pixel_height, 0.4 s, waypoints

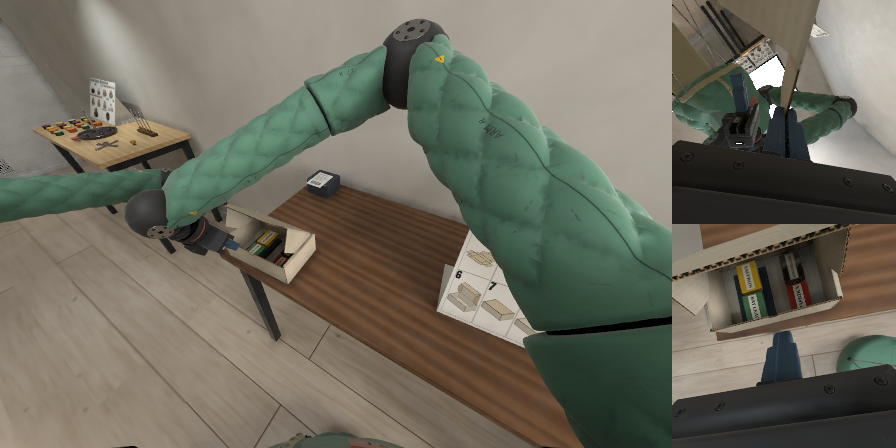R -269 437 403, 24 87 44, 87 1 -49, 0. L -351 380 523, 89 1 -46, 33 -70 63, 2. Base. Head 0 41. Camera 618, 0 67 75, 100 -1 0

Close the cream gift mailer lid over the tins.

R226242182491496504500 L212200237500500500498 B500500500
